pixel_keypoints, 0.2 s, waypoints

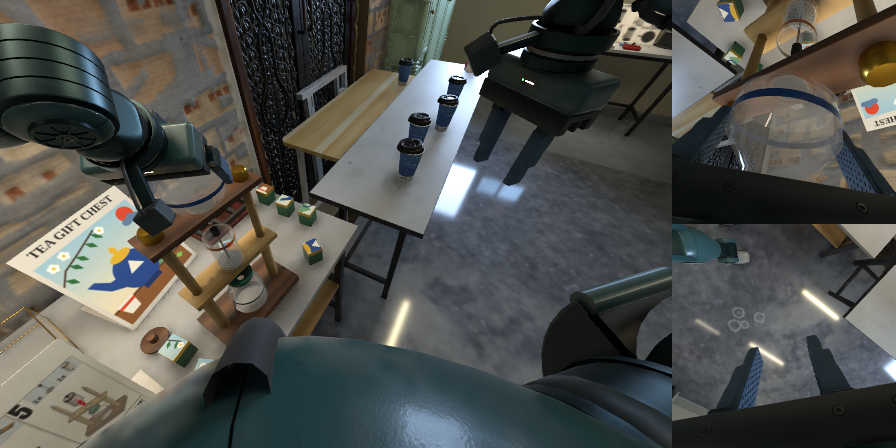R 221 -82 353, 0 67 75, -37 -69 62, 46. L -220 -66 388, -11 13 99, -98 14 -13, 100. Base. Head -15 48. Camera 654, 0 -67 -74

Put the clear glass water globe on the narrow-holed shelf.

R715261499 L301383502307441500397426503 B500500500 E499500
